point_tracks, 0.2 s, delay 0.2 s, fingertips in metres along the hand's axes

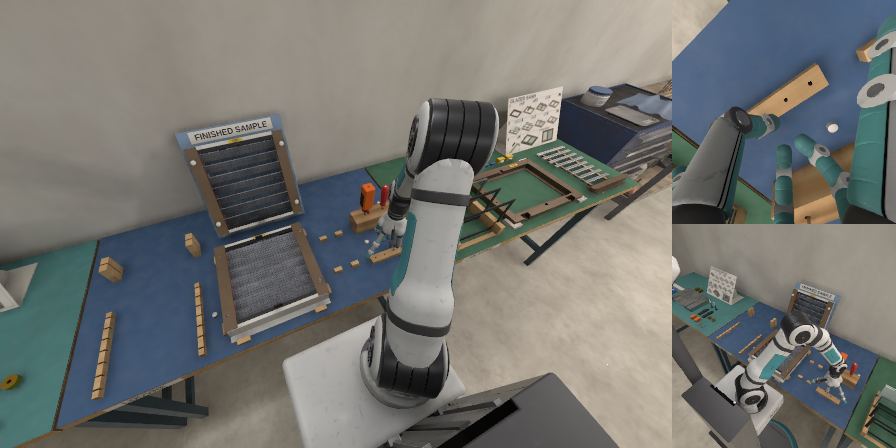R 200 64 944, -1 64 76, -40 -70 59, 24, tips 0 -20 146, 112 -36 130, 12 16 146, -12 16 147, -112 -36 130. Base. Camera 846, 0 -64 -77
0: (393.5, 219.2, 0.852)
1: (390.6, 244.2, 0.931)
2: (384.6, 235.6, 0.957)
3 thumb: (0.000, -0.020, 0.146)
4 index: (0.112, -0.036, 0.130)
5 middle: (0.012, 0.016, 0.146)
6 ring: (-0.012, 0.016, 0.147)
7 little: (-0.112, -0.036, 0.130)
base: (0.000, 0.000, 0.000)

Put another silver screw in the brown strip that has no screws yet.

0: (400.5, 225.8, 0.875)
1: (397.4, 249.7, 0.954)
2: (391.2, 241.1, 0.980)
4 index: (0.114, -0.037, 0.128)
6 ring: (-0.011, 0.016, 0.146)
7 little: (-0.113, -0.036, 0.128)
